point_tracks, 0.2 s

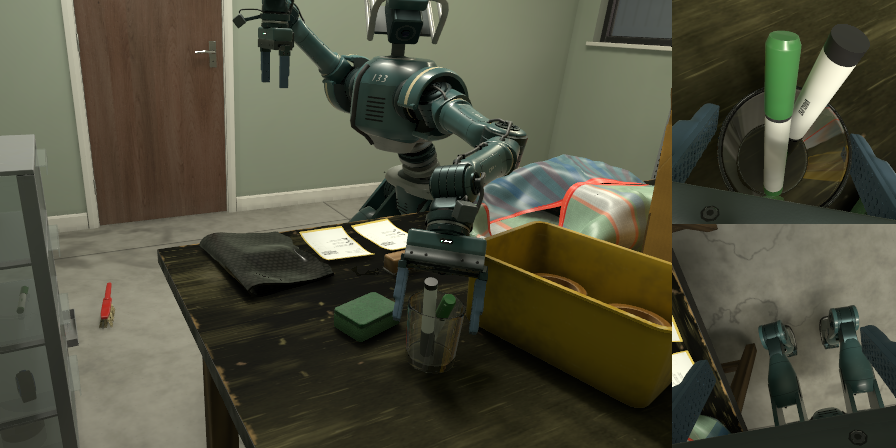R -151 -353 1287, -5 93 36, -46 -34 82, 110. L 139 132 733, -21 92 -33, -97 -14 22, 94. Camera 450, 5 -93 -36
0: (273.8, 27.0, 1.244)
1: (283.6, 82.2, 1.234)
2: (264.0, 76.3, 1.340)
10: (445.9, 237.4, 0.773)
11: (393.8, 310.0, 0.745)
12: (476.1, 324.5, 0.720)

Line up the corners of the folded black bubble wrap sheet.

0: (273.8, 27.0, 1.244)
1: (283.5, 82.2, 1.234)
2: (264.0, 76.2, 1.340)
10: (445.8, 236.8, 0.773)
11: (390.3, 308.7, 0.746)
12: (480.0, 324.3, 0.719)
